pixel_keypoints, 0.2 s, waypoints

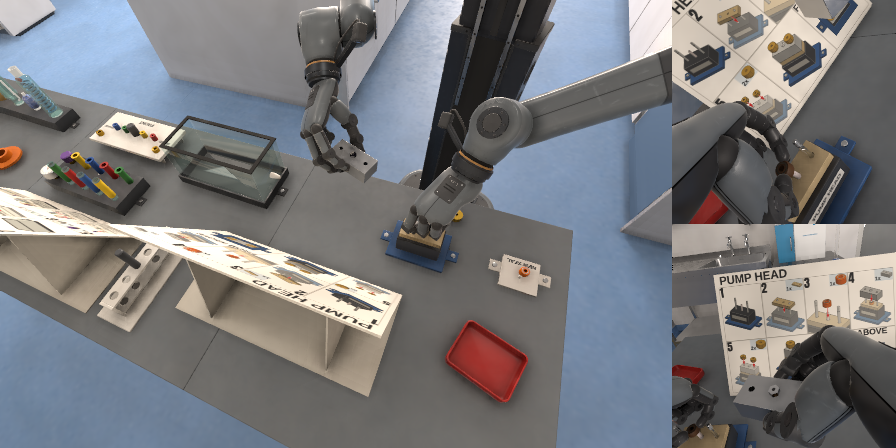R 24 -121 597, 57 74 35, -65 67 -35, 32, tips 17 21 123, 26 69 125, 6 69 124, -14 42 56. L 173 5 635, 9 52 85, 75 -59 29, 4, tips 17 -31 107, 25 -59 109, 6 -44 68, -13 -40 60. Base. Camera 1420, -8 -53 -85

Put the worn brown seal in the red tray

R472310498519388494506406503t505534488i499482494m500483493r500500500 L602431462593488467587497469t501495499i499507497m500500498r500500499 B500500500
